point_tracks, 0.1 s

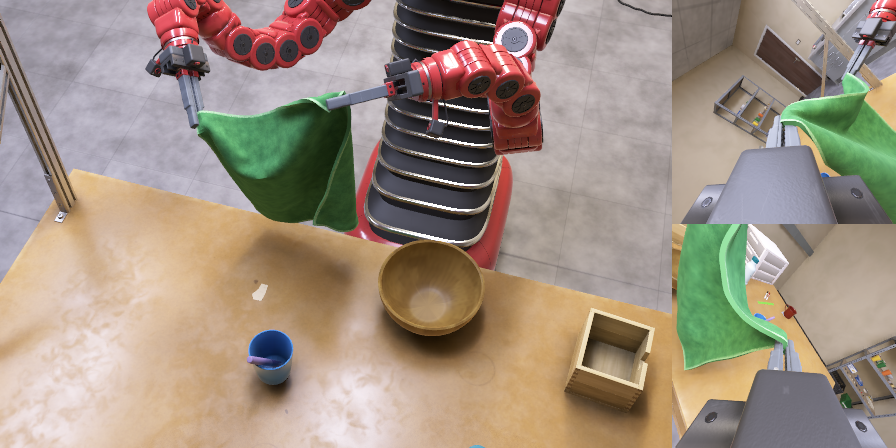R -246 -182 1472, 24 93 -29, -70 -4 -71, 3. L -4 -191 1317, -95 26 -15, -18 -10 98, 3. Camera 1409, 0 -59 -81
0: (183.5, 61.4, 1.507)
1: (201.4, 121.1, 1.480)
2: (190.9, 119.4, 1.464)
10: (403.6, 84.8, 1.335)
11: (331.2, 103.0, 1.328)
12: (333.7, 102.4, 1.306)

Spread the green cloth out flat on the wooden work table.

0: (177.3, 39.6, 1.500)
1: (191.7, 98.7, 1.468)
2: (183.7, 95.4, 1.451)
10: (407.9, 86.0, 1.335)
11: (334.2, 99.0, 1.340)
12: (334.7, 96.6, 1.320)
